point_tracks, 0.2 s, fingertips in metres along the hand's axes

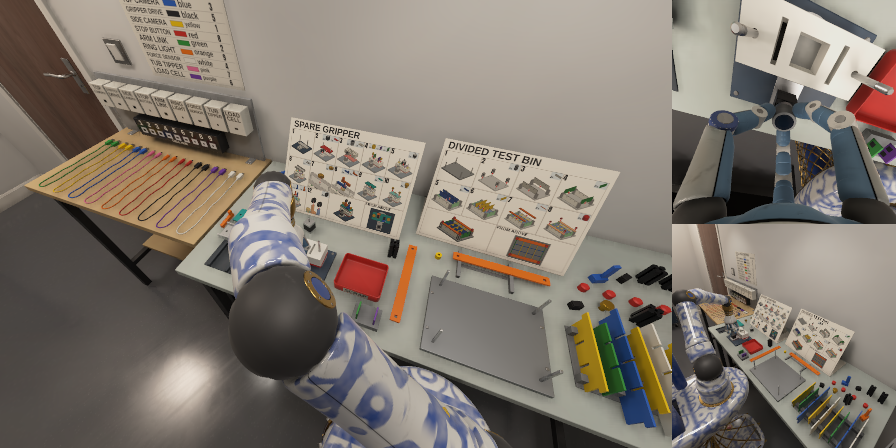R -119 101 712, 1 66 75, 86 38 -35, 24, tips 0 -20 146, 18 10 147, -18 10 146. Base. Camera 1477, 0 -67 -75
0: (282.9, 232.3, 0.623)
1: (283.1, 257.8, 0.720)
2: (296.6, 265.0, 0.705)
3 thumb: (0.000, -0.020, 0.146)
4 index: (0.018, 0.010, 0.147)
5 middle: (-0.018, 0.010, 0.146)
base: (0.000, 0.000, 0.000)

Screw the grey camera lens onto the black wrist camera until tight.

0: (283.2, 232.6, 0.622)
1: (286.7, 258.4, 0.719)
2: (293.5, 265.1, 0.705)
3 thumb: (0.000, -0.016, 0.146)
4 index: (0.013, 0.009, 0.145)
5 middle: (-0.016, 0.008, 0.145)
